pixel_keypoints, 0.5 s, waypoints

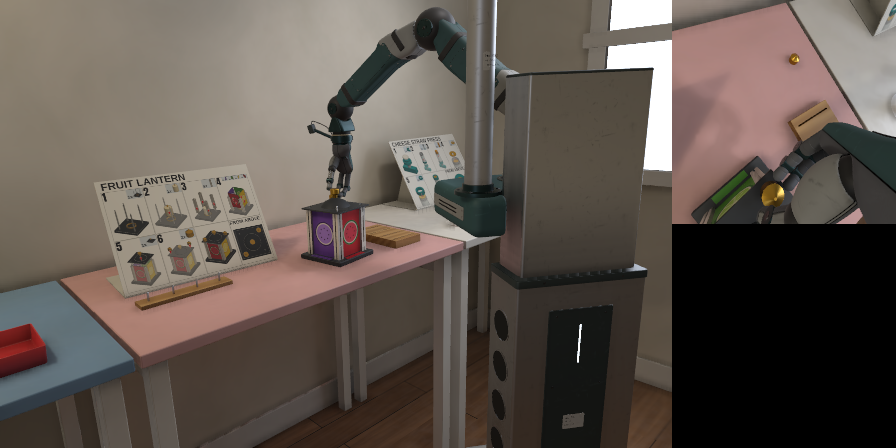R -7 -101 1484, -29 91 -30, 46 41 79, 29, tips 16 25 125, 21 70 125, 4 69 126. Base. Camera 437, -4 -97 -24

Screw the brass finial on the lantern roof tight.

R483397502498442498492454500t500500500i501499500m500500500 B500500500
